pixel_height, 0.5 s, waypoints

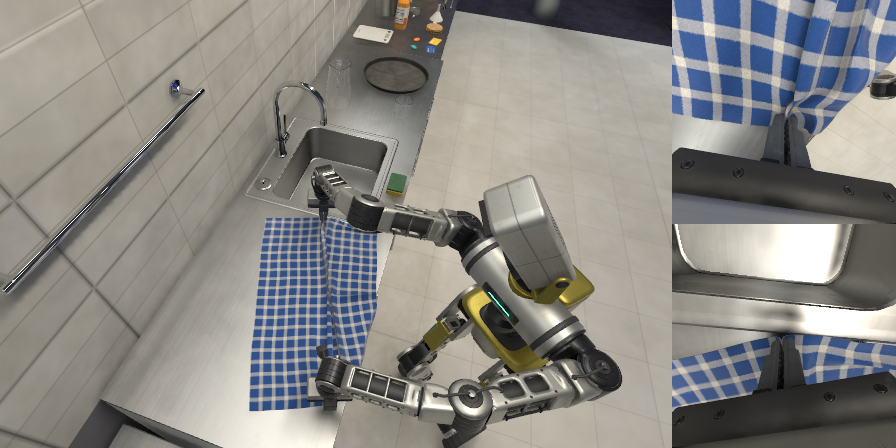R -8 1074 896, 0 100 0, 100 0 2, 3. L 19 1081 274, -1 100 0, 100 1 3, 3. Camera 1096, 3 78 63, 100 -3 0

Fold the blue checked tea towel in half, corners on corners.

R321200112500503526502 L316391108500504541502
